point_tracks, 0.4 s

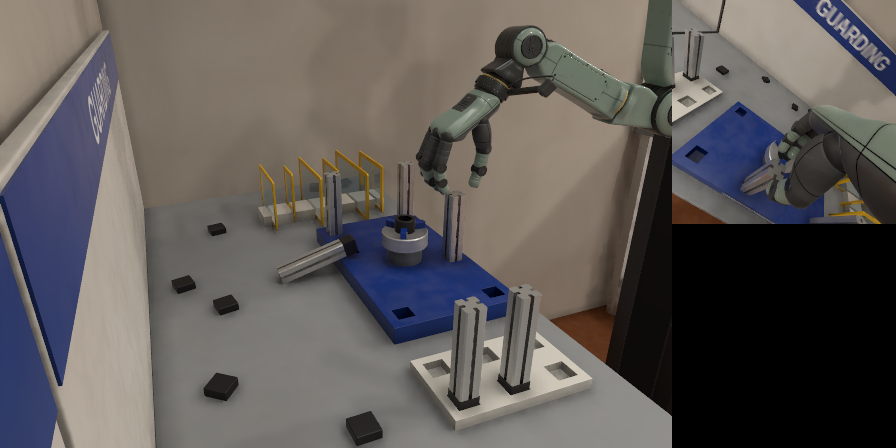R 228 -80 989, 4 91 41, -94 17 -29, 48, tips 19 23 149, 27 90 150, 5 90 150, -16 90 146. Base. Camera 532, -4 -91 -41
0: (461.1, 116.3, 0.940)
1: (473.0, 177.6, 0.999)
2: (440.9, 182.8, 0.979)
3: (0.019, 0.023, 0.149)
4: (0.027, 0.090, 0.150)
5: (0.005, 0.090, 0.150)
6: (-0.016, 0.090, 0.146)
base: (0.000, 0.000, 0.000)

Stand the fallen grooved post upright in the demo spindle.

0: (454.0, 107.2, 0.929)
1: (468.0, 169.4, 0.989)
2: (432.2, 175.1, 0.967)
3: (0.019, 0.019, 0.149)
4: (0.027, 0.094, 0.150)
5: (0.005, 0.093, 0.150)
6: (-0.016, 0.094, 0.146)
